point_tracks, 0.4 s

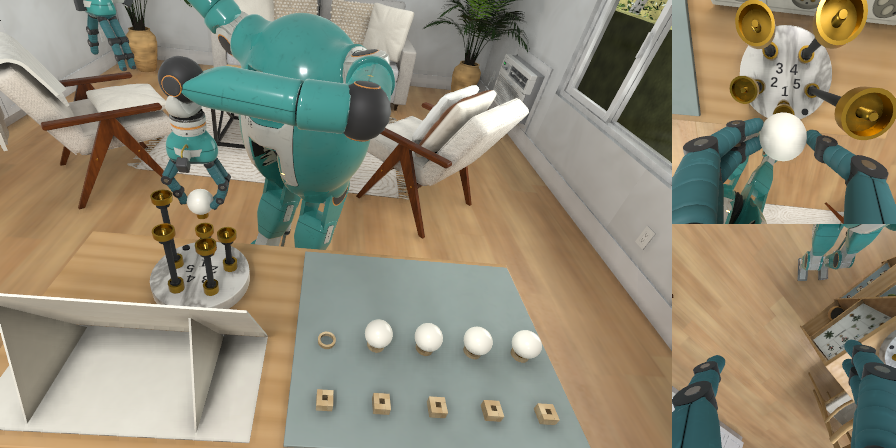R -553 -412 953, -10 78 62, 79 44 -43, 126, tips 0 -75 146, 12 74 147, -12 74 147. L -273 -51 779, -9 79 61, -100 -5 -8, 44, tips 0 31 145, 12 -30 146, -12 -30 146. Base. Camera 646, 10 -78 -62
0: (95.2, -1.1, 0.879)
1: (93.3, 47.4, 0.984)
2: (125.8, 62.3, 0.921)
3: (0.000, -0.075, 0.146)
4: (0.012, 0.074, 0.147)
5: (-0.012, 0.074, 0.147)
10: (190.5, 142.6, 0.705)
11: (182.0, 196.4, 0.776)
12: (214.9, 198.3, 0.781)
13: (0.000, 0.031, 0.145)
14: (0.012, -0.030, 0.146)
15: (-0.012, -0.030, 0.146)
base: (0.000, 0.000, 0.000)

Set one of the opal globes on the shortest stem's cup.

0: (95.1, -0.9, 0.879)
1: (93.3, 47.5, 0.984)
2: (125.7, 62.5, 0.922)
10: (190.8, 144.6, 0.708)
11: (186.0, 198.3, 0.779)
12: (211.3, 199.7, 0.783)
13: (0.000, 0.020, 0.142)
14: (0.012, -0.022, 0.144)
15: (-0.012, -0.021, 0.144)
